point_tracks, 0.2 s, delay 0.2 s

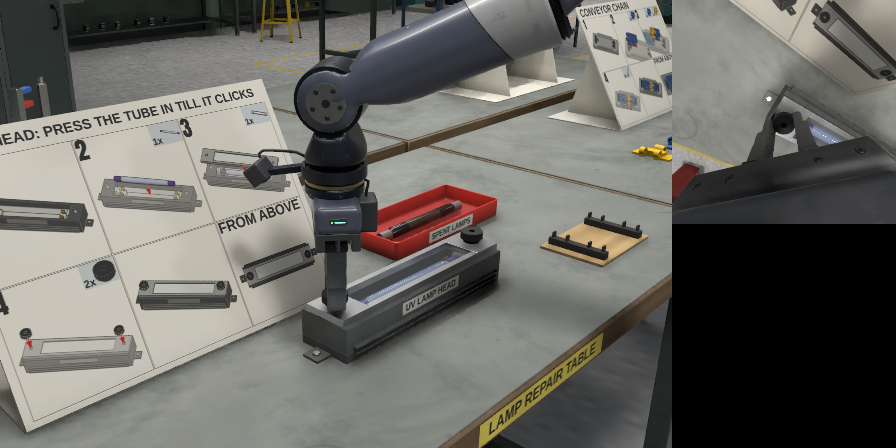R -1 76 870, 1 93 38, -7 -37 92, 28. Base. Camera 1316, 0 -93 -37
0: (333.6, 190.1, 0.825)
1: (335.9, 300.9, 0.848)
2: (333.1, 281.3, 0.892)
base: (0.000, 0.000, 0.000)

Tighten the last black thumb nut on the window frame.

0: (332.6, 189.0, 0.825)
1: (335.6, 302.4, 0.841)
2: (331.7, 278.8, 0.896)
